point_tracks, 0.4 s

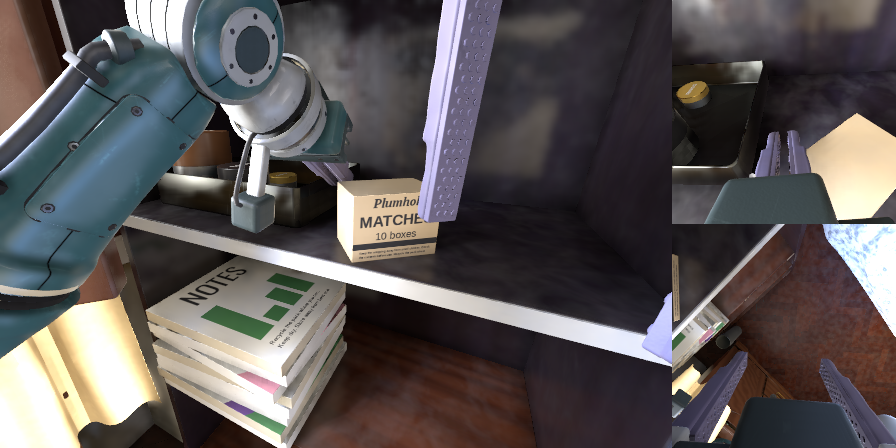R 66 2 99, -4 93 36, 32 36 -88, 80. L 4 -60 358, 30 17 94, 94 13 -32, 8. Camera 148, 0 -93 -36
0: (694.6, -326.7, 0.056)
1: (433.4, 192.8, 0.143)
2: (750.3, 325.9, 0.055)
10: (298.7, 130.7, 0.246)
11: (348.6, 176.7, 0.354)
12: (327.8, 175.2, 0.363)

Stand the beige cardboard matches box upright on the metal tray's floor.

0: (695.7, -328.3, 0.055)
1: (433.5, 192.9, 0.143)
2: (751.3, 326.7, 0.055)
10: (308.9, 132.2, 0.209)
11: (378.6, 184.9, 0.311)
12: (321.8, 180.5, 0.333)
